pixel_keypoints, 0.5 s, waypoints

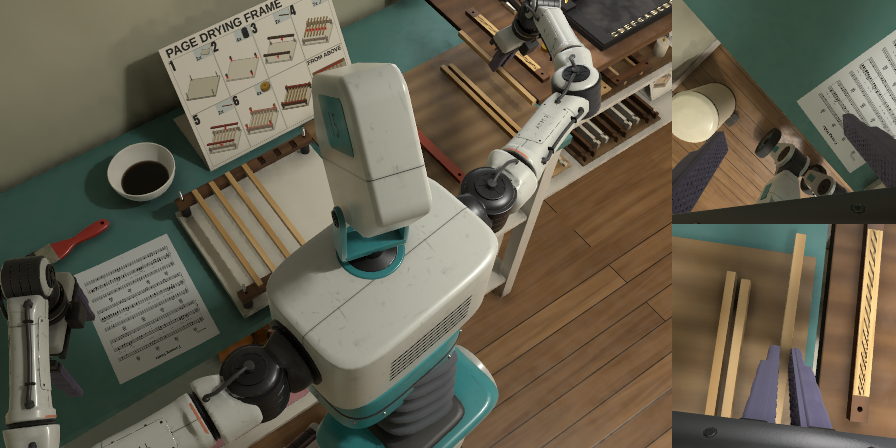R 390 -388 1879, -17 27 95, 84 -46 28, 11. L -437 219 1328, 2 55 84, -2 -84 55, 128. Base. Camera 1438, -2 -55 -84

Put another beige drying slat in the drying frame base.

R662208451639251454647245454 L223643500 B500500500
